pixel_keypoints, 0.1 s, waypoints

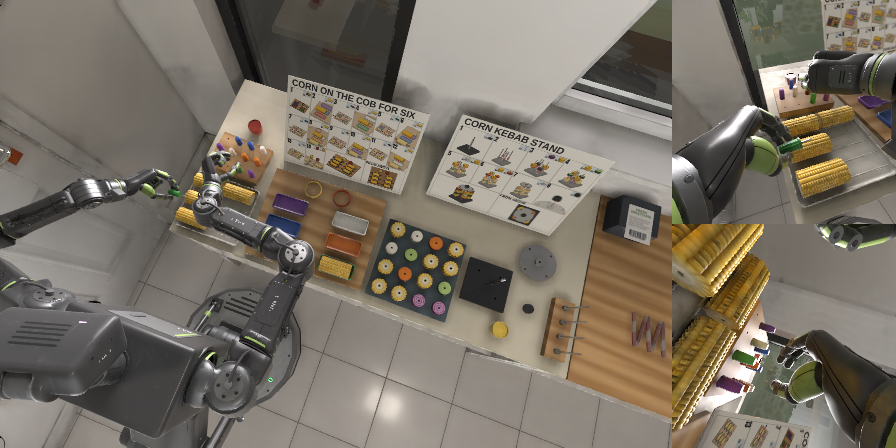R -327 -196 1135, 57 -55 62, -77 -61 18, 27, tips 15 26 124, 24 68 125, 6 67 125, -10 41 66, -22 39 59. L -507 -97 1118, 51 38 77, -31 92 -25, 12, tips 13 -34 124, 24 -63 125, 6 -59 125, -10 -42 56, -22 -41 51. Base. Camera 1159, 0 -26 -96

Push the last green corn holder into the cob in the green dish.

R368437525402416525393406523t500500500i500500500m500500500r500500500l500500500 L300423500335455501337448499t501492498i499503499m500504498r500500500l501501501 B500500500
